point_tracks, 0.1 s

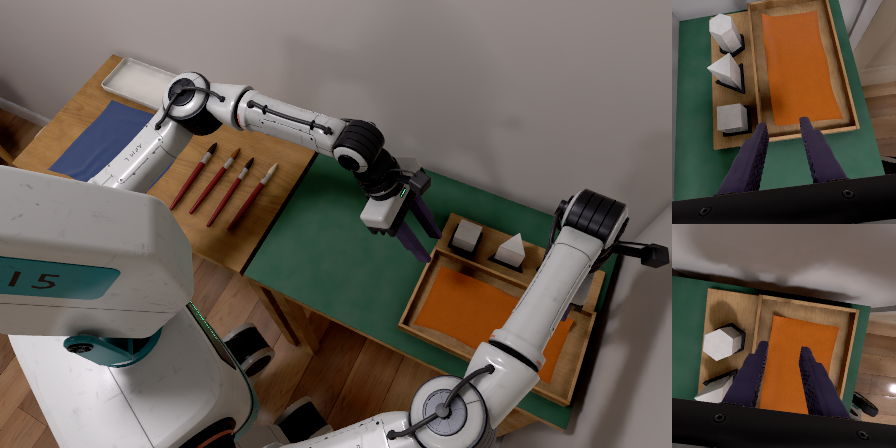R 380 128 834, 23 52 82, -46 80 -38, 40. L 166 37 898, 51 59 63, -46 80 -38, 40. Base. Camera 959, -8 -46 -88
0: (574.5, 267.6, 0.735)
1: (567.4, 284.7, 0.845)
2: (557.4, 315.3, 0.822)
10: (398.4, 202.6, 0.823)
11: (420.6, 257.2, 0.887)
12: (433.7, 229.8, 0.909)
base: (0.000, 0.000, 0.000)

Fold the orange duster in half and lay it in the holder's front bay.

done
